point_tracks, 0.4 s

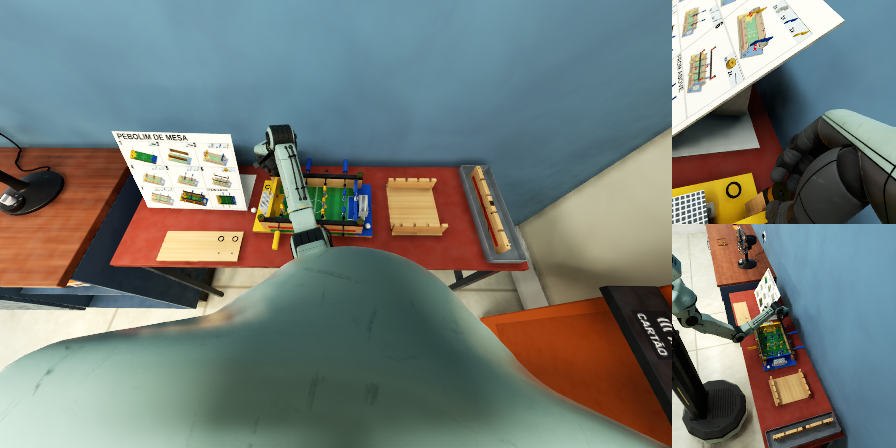R -262 -218 906, 0 47 88, -67 -66 35, 18, tips 19 37 148, 30 74 149, 8 74 149, -13 48 76. Base. Head 10 62. Camera 807, 0 -47 -88
0: (261.8, 146.2, 0.801)
1: (272.9, 171.9, 0.900)
2: (267.6, 166.5, 0.913)
3: (0.019, 0.037, 0.148)
4: (0.030, 0.074, 0.149)
5: (0.008, 0.074, 0.149)
6: (-0.013, 0.048, 0.076)
base: (0.000, 0.000, 0.000)
head: (0.173, 1.083)

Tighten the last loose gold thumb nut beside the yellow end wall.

0: (260.9, 146.3, 0.799)
1: (269.7, 171.3, 0.900)
2: (269.6, 167.1, 0.910)
3: (0.021, 0.050, 0.144)
4: (0.030, 0.069, 0.147)
5: (0.007, 0.067, 0.147)
6: (-0.013, 0.049, 0.071)
head: (0.174, 1.083)
